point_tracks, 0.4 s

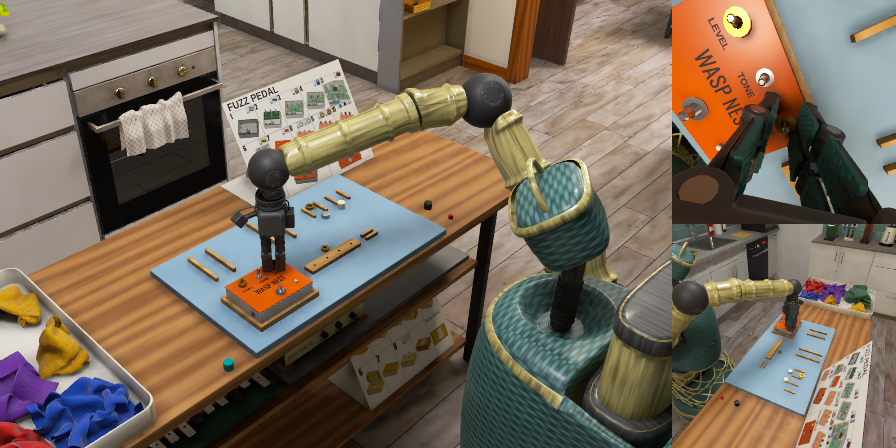R -138 79 1647, 0 82 57, -8 -57 82, 21. Base. Camera 1080, 0 -83 -57
0: (270.3, 213.8, 1.579)
1: (272.9, 264.5, 1.630)
2: (272.7, 253.2, 1.664)
base: (0.000, 0.000, 0.000)

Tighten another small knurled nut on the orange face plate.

0: (270.4, 214.0, 1.581)
1: (280.5, 262.0, 1.640)
2: (265.5, 256.0, 1.658)
